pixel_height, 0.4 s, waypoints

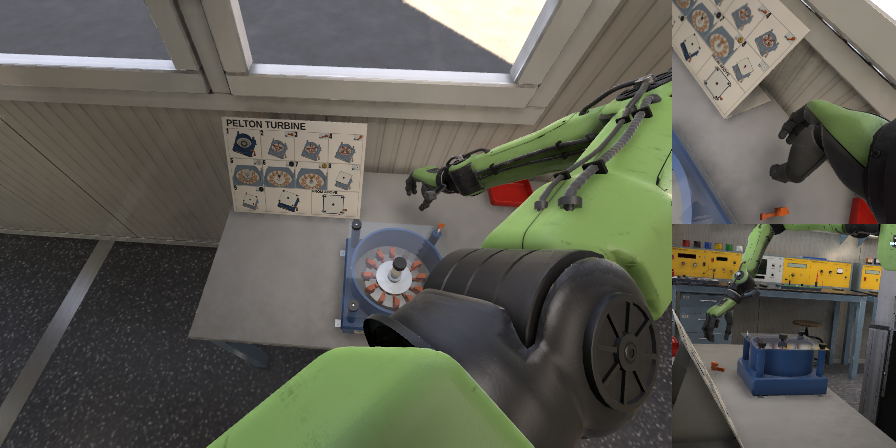R 229 645 498, -1 100 -2, -33 1 94, 43, tips 15 18 124, 24 76 125, 6 76 126, -10 40 66. Base. Head -37 57. Camera 796, 0 84 54, 100 0 0

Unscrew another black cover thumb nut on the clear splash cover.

R372194215506504506501t500500500i500499500m500499499r500500500 B500500500
